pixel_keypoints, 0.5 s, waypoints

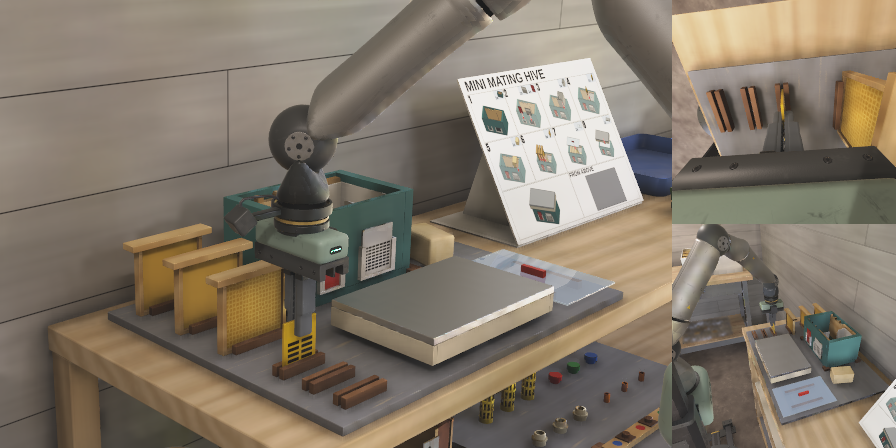R -43 118 1230, -3 95 30, -71 -23 67, 2. Base. Camera 554, 3 -95 -30

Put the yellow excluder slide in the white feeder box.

R467464501469612502461606500
